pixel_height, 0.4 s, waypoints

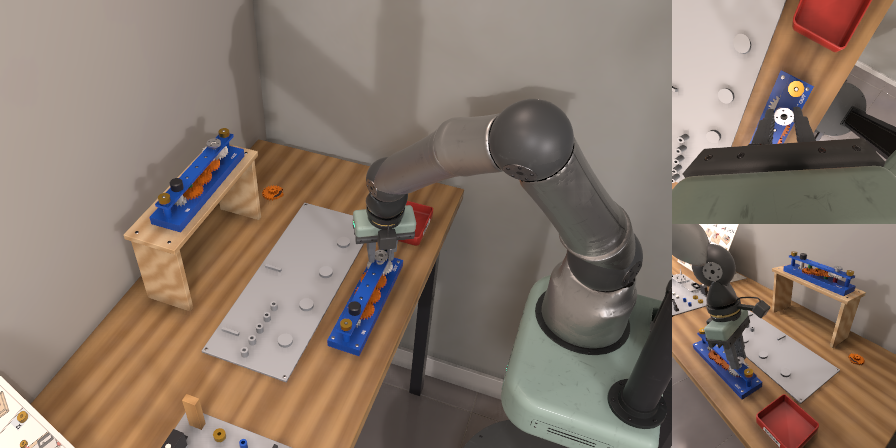R 74 955 954, -2 98 17, 99 0 12, 27. Camera 1025, -1 67 74, 100 2 0

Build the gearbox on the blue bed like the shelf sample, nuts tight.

R380254067482500498473
